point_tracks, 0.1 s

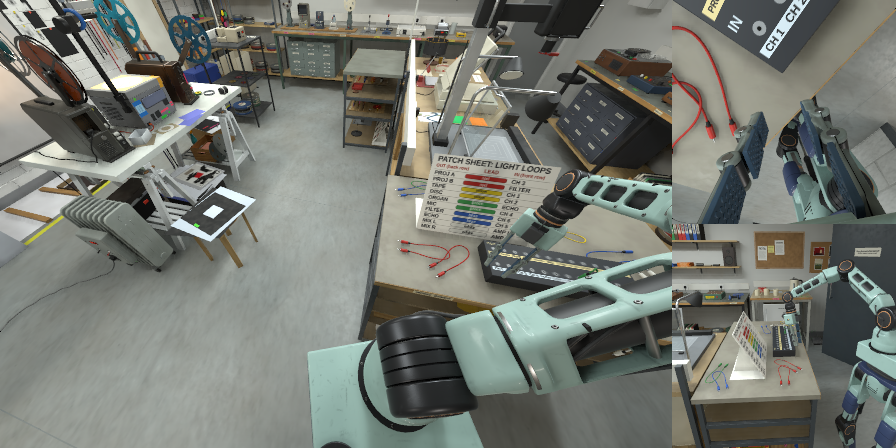R 501 127 686, -21 75 62, 63 59 -50, 40. Base. Camera 1587, 0 -65 -76
0: (527.6, 236.4, 0.612)
1: (488.9, 258.0, 0.702)
2: (508.4, 271.3, 0.671)
base: (0.000, 0.000, 0.000)

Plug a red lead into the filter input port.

0: (507.5, 231.9, 0.644)
1: (469.7, 254.1, 0.720)
2: (486.9, 267.7, 0.688)
